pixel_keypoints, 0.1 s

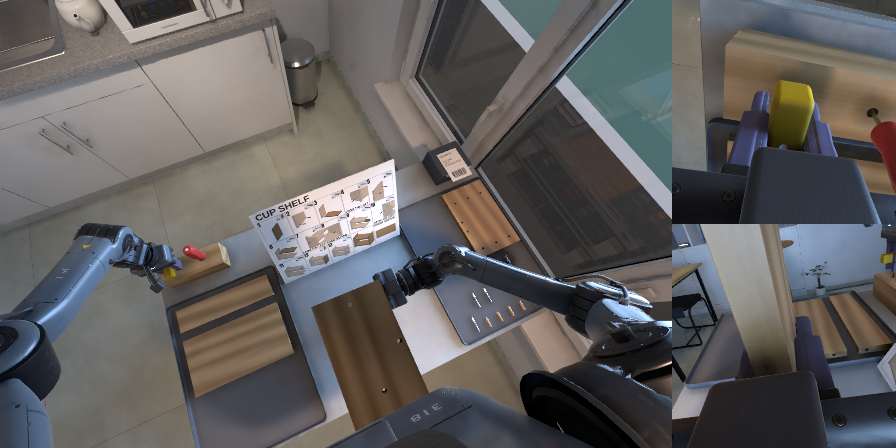R 47 201 727, -93 35 -14, -37 -88 29, 20. L -489 129 862, 0 33 95, 92 -38 13, 26. Base. Camera 959, 0 -33 -94

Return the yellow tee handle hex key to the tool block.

R560591500519623504515611496 L312550504340560502334564506 B500500500
